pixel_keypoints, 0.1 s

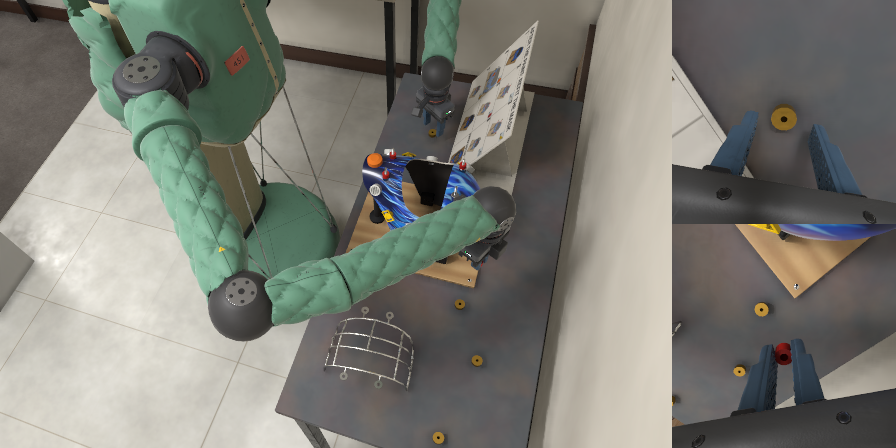R 320 82 1251, 10 53 84, 71 -63 31, 15. L 288 -289 1661, 10 52 85, -57 -67 48, 48. Base. Camera 2044, -10 -52 -85

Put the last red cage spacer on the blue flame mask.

R643474484634522488640515484 L598310500 B500500500
